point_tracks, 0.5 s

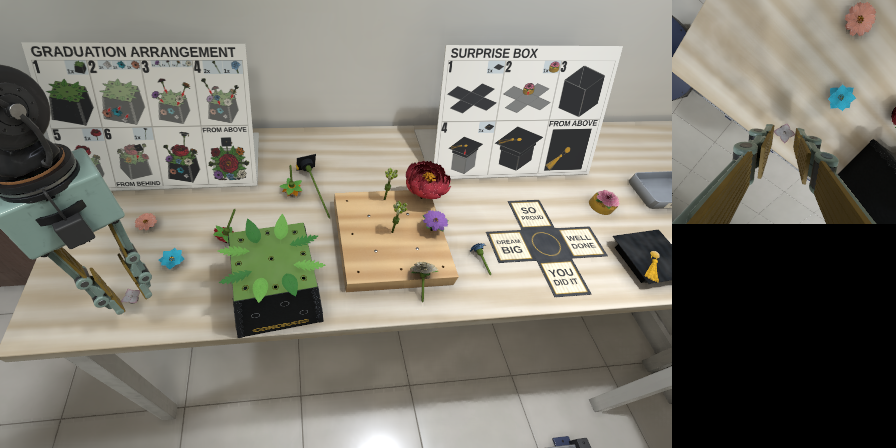R -349 113 634, 5 70 71, 77 -48 42, 33. Base. Camera 671, 6 -60 -80
0: (89.3, 242.8, 0.549)
1: (109.6, 299.7, 0.623)
2: (141.5, 281.9, 0.645)
base: (0.000, 0.000, 0.000)

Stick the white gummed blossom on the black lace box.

0: (93.4, 230.8, 0.525)
1: (113.4, 289.2, 0.601)
2: (140.5, 278.7, 0.615)
